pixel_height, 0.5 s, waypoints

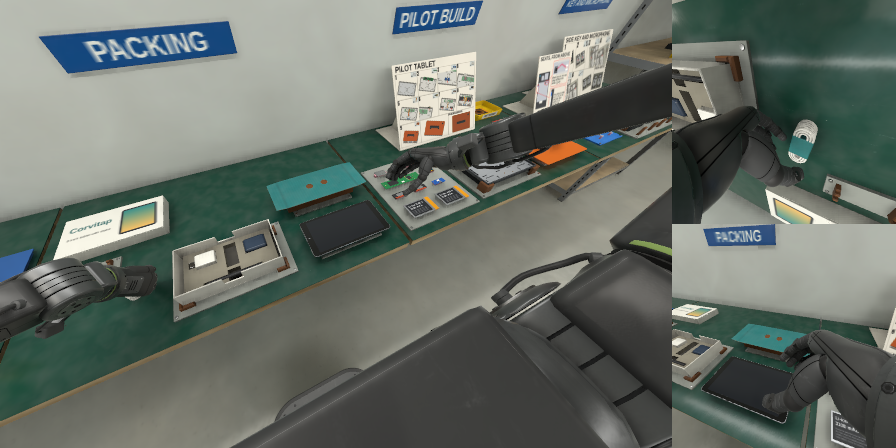R 144 336 399, -58 77 -28, -43 0 91, 50, tips 13 8 105, 18 71 106, 3 71 105, -10 71 102, -23 73 92. L -473 486 232, -71 51 49, -66 -73 -18, 27, tips 13 -12 105, 13 -67 106, 6 -36 62, -8 -35 53, -19 -34 48. Base. Camera 527, 0 77 64, 100 0 0

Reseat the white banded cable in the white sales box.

R398182191500500500499t500500500i500499500m500500500r500500500l500500500 L124282046519501431504t500503500i500498500m500500501r500501503l501501503 B500500500
